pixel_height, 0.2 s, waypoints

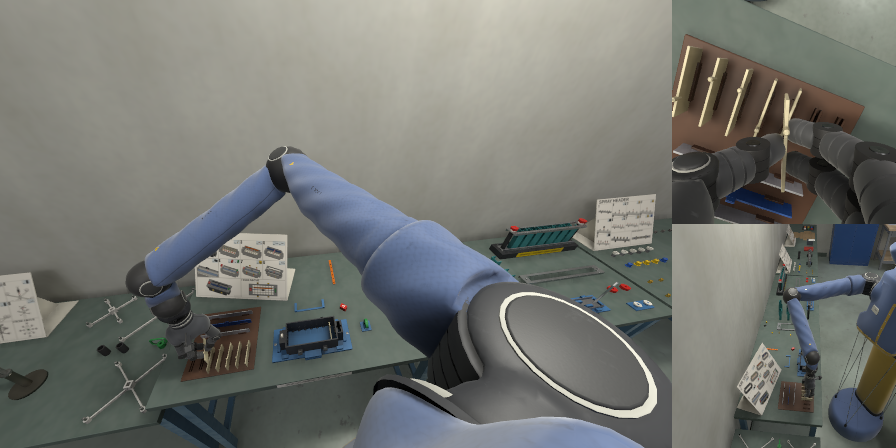R -441 783 358, 0 100 2, -89 1 -46, 0, tips 0 -9 175, 15 10 177, -15 10 177. Base. Camera 877, 0 59 80, 100 0 0

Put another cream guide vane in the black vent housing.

R216343100502458498500t500526485i500478489m500479490 B500500500
